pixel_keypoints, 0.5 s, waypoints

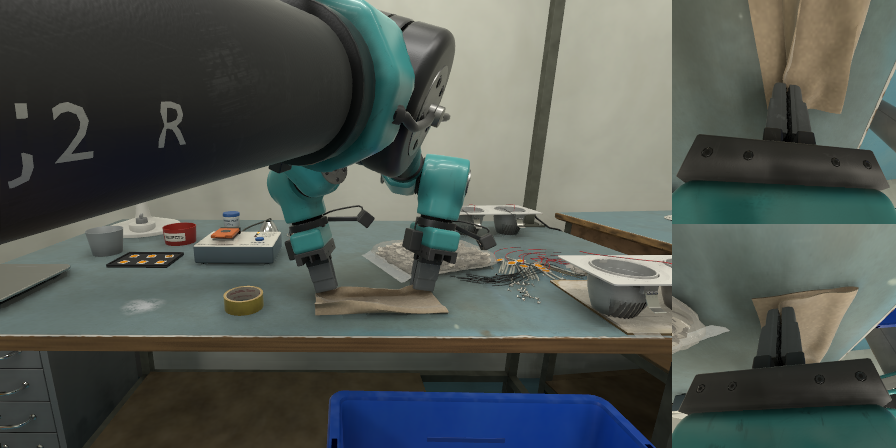R 158 107 633, -18 98 10, 22 14 -97, 2. L -19 106 625, 27 96 9, -15 14 -98, 2. Camera 277, 1 -97 -23

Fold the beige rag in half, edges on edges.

R598490504582584498587588506 L470491521487590499490585507
